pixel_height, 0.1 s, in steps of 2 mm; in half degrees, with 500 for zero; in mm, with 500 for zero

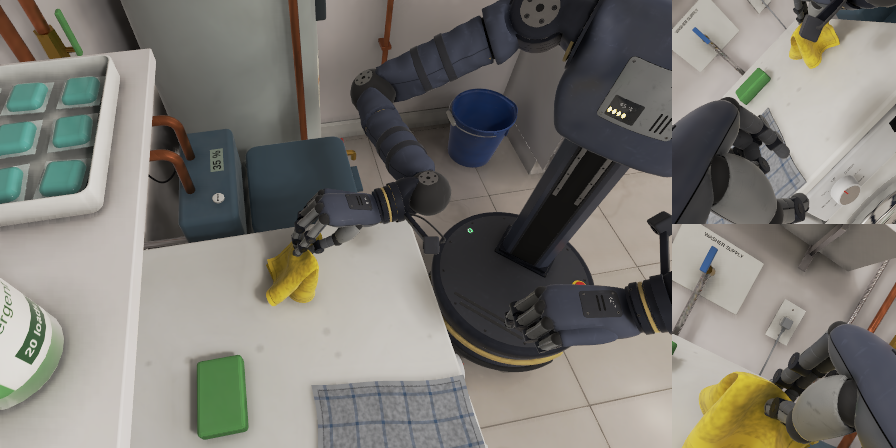R -52 624 374, -68 69 -25, -70 -71 -6, 1, tips 17 38 124, 22 56 127, 4 52 128, -12 47 121, -27 49 109. L 271 591 227, -21 98 2, 97 21 -11, 22, tips 15 -21 124, 15 -73 126, 6 -43 74, -10 -40 66, -22 -40 59. Camera 1568, 0 83 56, 100 0 0

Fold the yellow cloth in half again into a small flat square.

R320248465501500501499t505543475i496469484m502483490r500500500l500500500 L529325489500500500501t500500500i500500500m500500500l500500499
